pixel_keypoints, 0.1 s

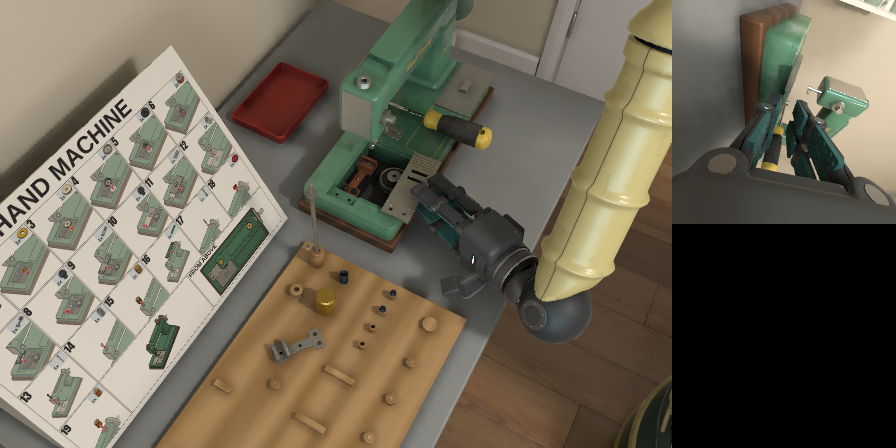R 135 -38 974, -56 -60 57, -10 -64 -76, 18. Base. Camera 840, -1 -57 -82

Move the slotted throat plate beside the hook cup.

R657543496598477498598447494
